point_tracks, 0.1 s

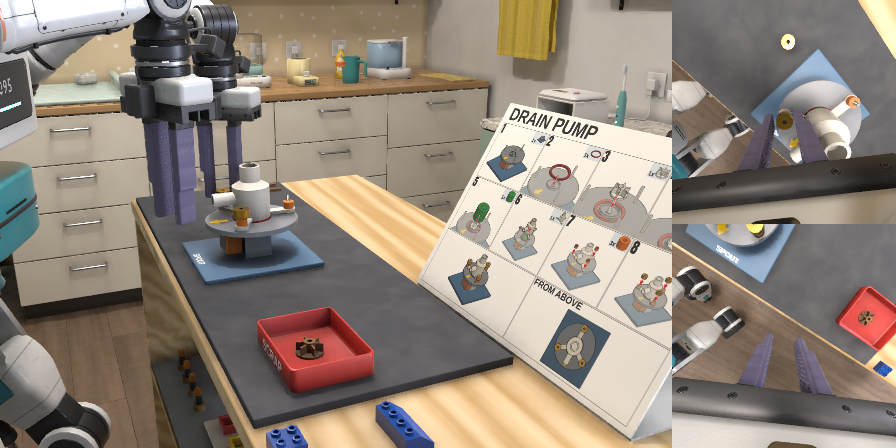R -202 -18 851, 0 95 32, 74 22 -64, 34. L -186 -56 1113, 1 95 32, 98 6 -20, 31. Camera 416, 0 -95 -32
0: (165.9, 113.3, 0.813)
1: (161.4, 204.6, 0.868)
2: (186.6, 213.3, 0.834)
10: (217.5, 115.9, 1.075)
11: (236.7, 189.6, 1.108)
12: (207.3, 188.1, 1.118)

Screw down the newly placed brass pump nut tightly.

0: (165.9, 113.4, 0.813)
1: (161.4, 204.6, 0.869)
2: (186.6, 213.3, 0.834)
10: (217.6, 115.8, 1.075)
11: (237.7, 188.5, 1.114)
12: (206.4, 189.1, 1.112)
